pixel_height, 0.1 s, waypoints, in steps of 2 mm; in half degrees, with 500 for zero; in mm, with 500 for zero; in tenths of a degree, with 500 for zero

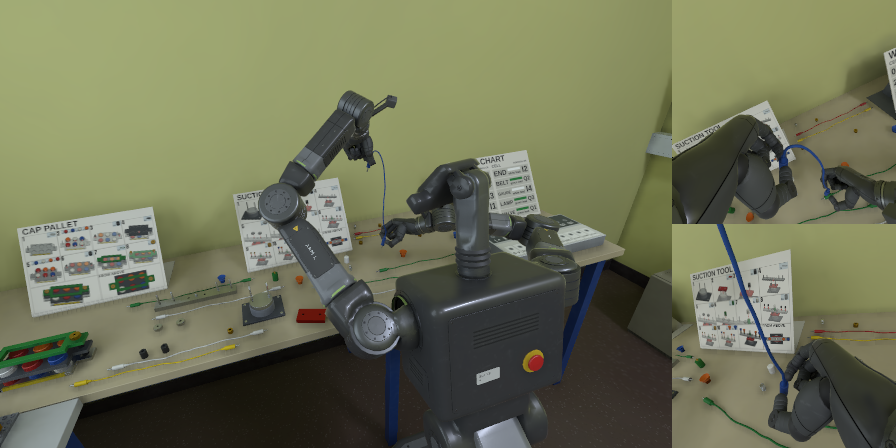R 123 585 976, -74 65 -19, -27 -3 96, 9, tips 18 29 106, 18 62 108, 7 44 74, -9 40 66, -22 39 59. L 83 304 966, 30 95 8, 27 0 -96, 2, tips 17 -34 106, 19 -56 108, 6 -45 63, -10 -43 56, -22 -42 50. Base. Camera 1496, -3 46 89, 100 6 0

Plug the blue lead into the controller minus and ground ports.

R382241456500500500492t500506500i501493500m500500500r500500500l500500499 L369164596500500500498t500497498i501507496m500500500r500500500l500500500 B500500500
